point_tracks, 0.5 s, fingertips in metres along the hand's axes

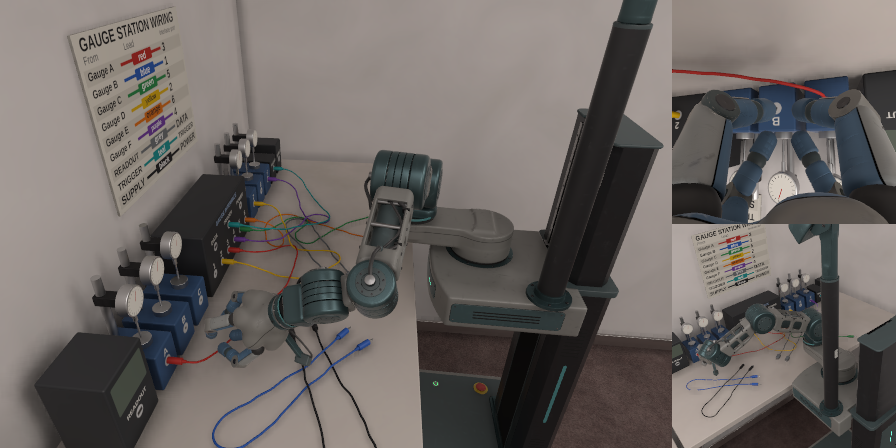R -205 204 855, -72 36 60, -69 -24 -68, 29, tips 0 -24 158, 24 0 158, 0 24 158, -24 0 157. Base. Camera 1566, 0 -85 -52
0: (265.2, 317.4, 0.783)
1: (235.6, 333.6, 0.871)
2: (213.1, 331.5, 0.838)
3 thumb: (0.000, -0.024, 0.158)
4 index: (0.024, 0.000, 0.158)
5 middle: (0.000, 0.024, 0.158)
6 ring: (-0.024, 0.000, 0.157)
base: (0.000, 0.000, 0.000)

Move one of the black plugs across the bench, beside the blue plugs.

0: (295.8, 312.3, 0.813)
1: (290.4, 320.5, 0.927)
2: (269.3, 309.0, 0.918)
4 index: (0.024, 0.000, 0.157)
